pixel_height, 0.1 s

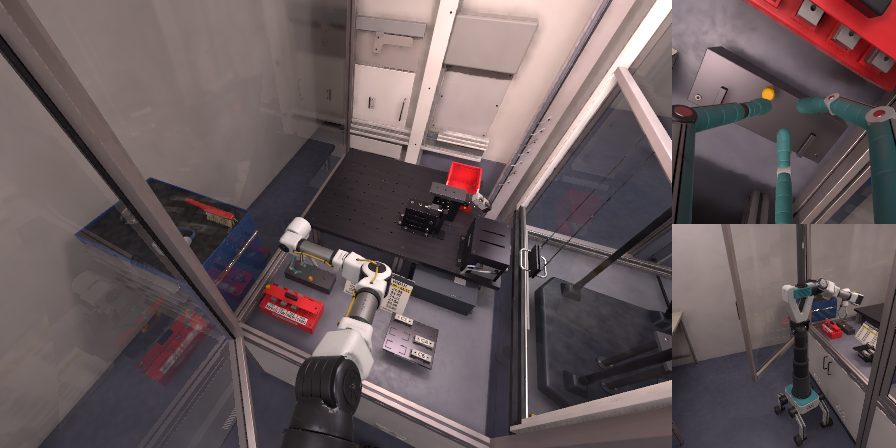R -148 1131 697, -1 100 0, -92 -1 39, 29, tips 0 -21 199, 18 11 199, -18 10 199. Base. Head -80 49. Camera 1293, 0 76 65, 100 0 0

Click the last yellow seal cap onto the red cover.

R308271127500500499501i501500500m500500500 B500500500 E501500
